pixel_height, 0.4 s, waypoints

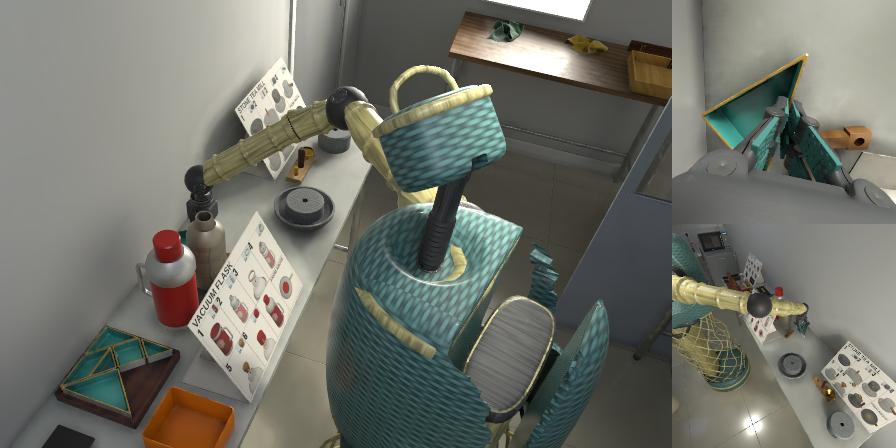R -299 1344 1318, 0 100 0, 93 0 -36, 3. Base. Camera 1388, 6 69 72, 100 -9 0

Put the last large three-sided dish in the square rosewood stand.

R200199198500500500497 B500500500
